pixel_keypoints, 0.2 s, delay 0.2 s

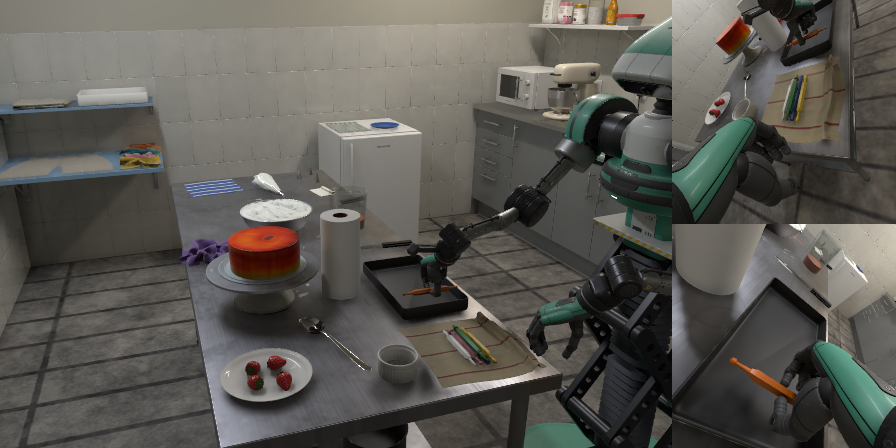R 255 186 1596, 2 94 34, -23 -32 92, 8, tips 17 25 107, 19 52 108, 7 45 64, -10 41 57, -22 41 52. L 449 256 1205, 1 94 34, 81 19 -55, 30, tips 15 -24 124, 21 -69 125, 4 -69 125, -13 -70 122, -27 -72 109. Base. Camera 1594, -1 -94 -34

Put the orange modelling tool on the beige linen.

R599538484598601489593596483t500502499i501496498m500500500r500500500l500500500 L723606500728689502706679499t500500500i500500500m500499500r500499500l500500500 B500500500
